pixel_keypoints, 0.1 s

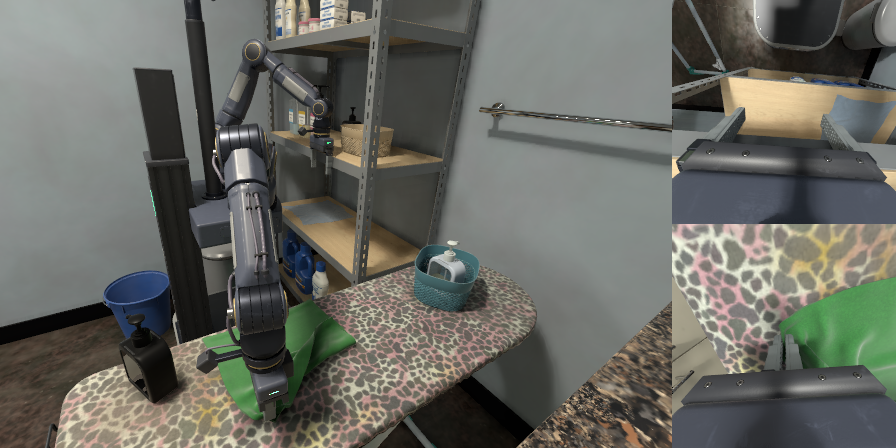R -121 334 566, -3 92 39, -42 -37 83, 4. L -61 -225 1254, -5 91 41, -53 -37 77, 110. Camera 1197, 4 -91 -41

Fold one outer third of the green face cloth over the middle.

R426687503432773498430760491 L485369500476409500492420500
